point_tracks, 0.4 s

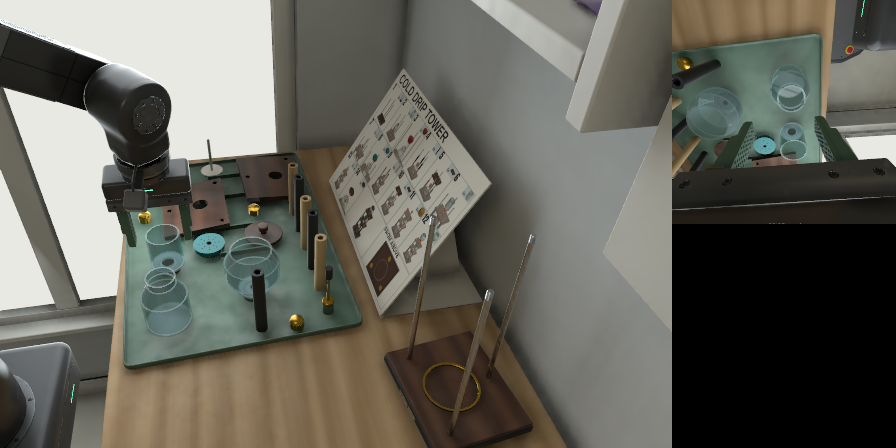R -261 14 836, -6 71 70, -97 12 -21, 68. Base. Camera 734, 3 -78 -62
0: (144.5, 169.9, 0.752)
1: (189.1, 229.1, 0.846)
2: (127.5, 236.5, 0.827)
base: (0.000, 0.000, 0.000)

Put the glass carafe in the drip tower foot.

0: (143.0, 199.3, 0.776)
1: (185.9, 250.8, 0.873)
2: (126.4, 263.0, 0.848)
